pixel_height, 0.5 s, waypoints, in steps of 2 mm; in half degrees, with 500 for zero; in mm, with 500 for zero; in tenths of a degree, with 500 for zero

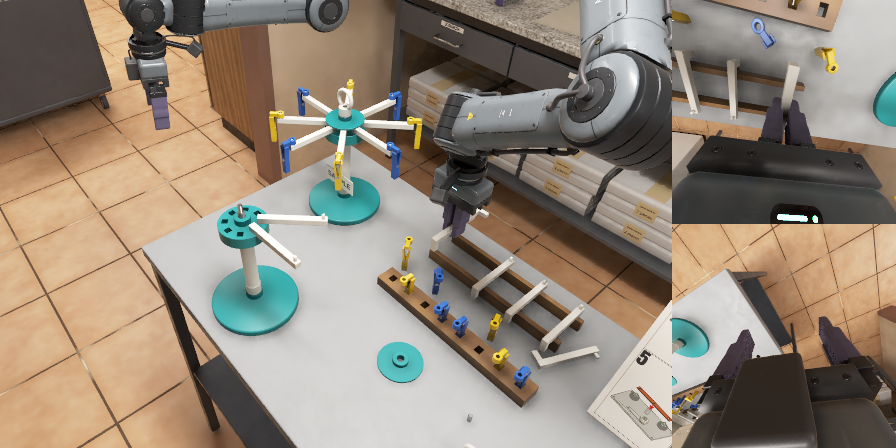R -371 571 961, -9 100 -3, -39 0 92, 94. L 221 686 731, 0 100 0, -64 0 76, 11. Base. Camera 1594, 0 68 73, 100 0 0

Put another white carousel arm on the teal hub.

R157110512 L370193502500496499489 B500500500
